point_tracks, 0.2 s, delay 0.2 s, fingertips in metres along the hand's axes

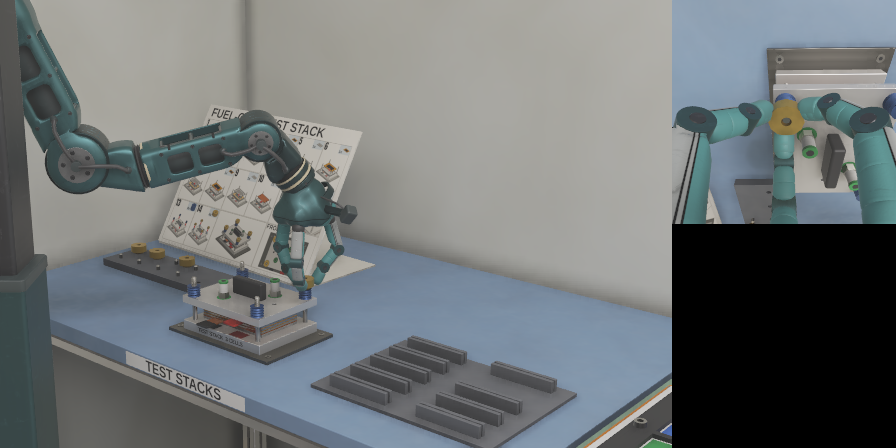R -49 85 1713, 0 96 27, -95 9 -31, 21, tips 0 -18 150, 19 11 151, -14 8 150. Base. Camera 641, 0 -96 -27
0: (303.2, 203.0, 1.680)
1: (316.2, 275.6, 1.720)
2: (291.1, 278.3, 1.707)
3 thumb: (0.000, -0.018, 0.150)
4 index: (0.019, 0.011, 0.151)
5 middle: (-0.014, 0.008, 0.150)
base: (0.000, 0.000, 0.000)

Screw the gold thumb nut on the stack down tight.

0: (303.0, 202.8, 1.678)
1: (315.7, 275.7, 1.717)
2: (291.5, 278.2, 1.705)
3 thumb: (0.000, -0.020, 0.150)
4 index: (0.019, 0.011, 0.152)
5 middle: (-0.015, 0.008, 0.150)
